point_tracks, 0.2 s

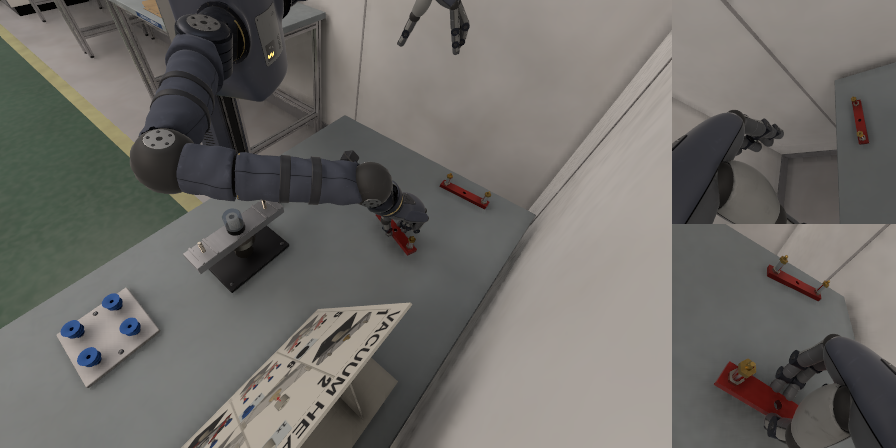R 137 10 696, -3 62 78, 89 -35 30, 19, tips 15 29 124, 24 63 125, 6 63 125, -10 43 56, -22 41 51. L 201 -389 664, -3 62 79, -97 -20 12, 96, tips 15 12 123, 21 -106 124, 4 -106 125, -13 -107 122, -28 -104 102. Base. Camera 587, 3 -62 -78
0: (406.4, 190.1, 0.602)
1: (388.2, 230.5, 0.690)
2: (402.5, 224.5, 0.702)
3: (0.015, 0.029, 0.124)
4: (0.024, 0.063, 0.125)
5: (0.006, 0.063, 0.125)
6: (-0.010, 0.043, 0.056)
7: (-0.022, 0.041, 0.051)
10: (445.5, -26.8, 0.570)
11: (401.4, 39.6, 0.671)
12: (455.5, 46.5, 0.657)
13: (0.015, 0.012, 0.123)
14: (0.021, -0.106, 0.124)
15: (0.004, -0.106, 0.125)
16: (-0.013, -0.107, 0.122)
17: (-0.028, -0.104, 0.102)
base: (0.000, 0.000, 0.000)

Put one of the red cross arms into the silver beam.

0: (406.2, 181.8, 0.585)
1: (390.3, 223.3, 0.675)
2: (399.5, 219.4, 0.683)
3: (0.016, 0.046, 0.119)
4: (0.023, 0.054, 0.123)
5: (0.006, 0.056, 0.122)
6: (-0.011, 0.042, 0.056)
7: (-0.021, 0.041, 0.052)
10: (445.3, -27.0, 0.570)
11: (401.2, 39.4, 0.671)
12: (455.3, 46.3, 0.657)
